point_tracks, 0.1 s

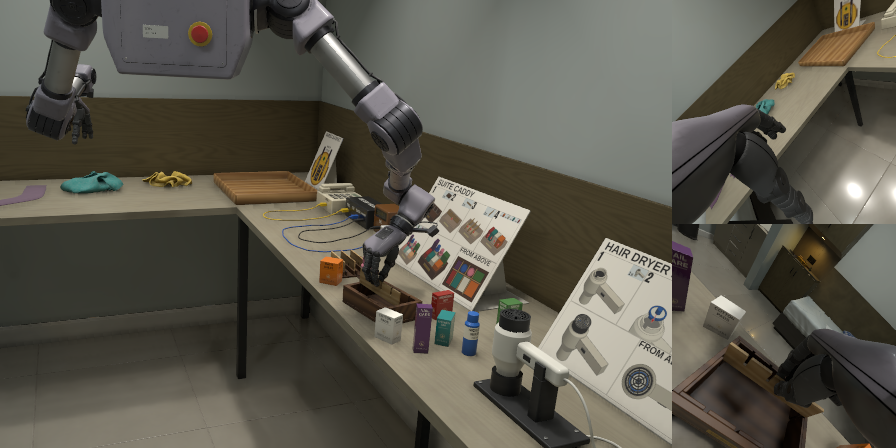R 107 143 1652, -14 95 27, -80 5 -59, 0, tips 15 42 124, 21 55 125, 5 55 125, -12 43 56, -28 40 51. L -788 -267 2020, -5 96 28, 4 28 -96, 96, tips 15 12 123, 26 -105 124, 5 -106 125, -16 -106 122, -40 -102 103. Base. Camera 668, 5 -96 -28
0: (385.1, 234.5, 1.620)
1: (380.4, 279.0, 1.658)
2: (374.3, 279.8, 1.646)
3: (0.015, 0.042, 0.124)
4: (0.021, 0.055, 0.125)
5: (0.005, 0.055, 0.125)
6: (-0.012, 0.043, 0.056)
7: (-0.028, 0.040, 0.051)
10: (78.2, 97.2, 1.987)
11: (73.8, 139.4, 1.964)
12: (86.5, 133.8, 2.076)
13: (0.015, 0.012, 0.123)
14: (0.026, -0.105, 0.124)
15: (0.005, -0.106, 0.125)
16: (-0.016, -0.106, 0.122)
17: (-0.040, -0.102, 0.103)
base: (0.000, 0.000, 0.000)

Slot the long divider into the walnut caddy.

0: (386.3, 235.4, 1.618)
1: (381.3, 279.9, 1.657)
2: (375.2, 280.6, 1.645)
3: (0.021, 0.075, 0.106)
4: (0.019, 0.035, 0.115)
5: (0.005, 0.038, 0.115)
7: (-0.027, 0.040, 0.051)
10: (78.2, 97.3, 1.987)
11: (73.8, 139.5, 1.964)
12: (86.5, 133.9, 2.076)
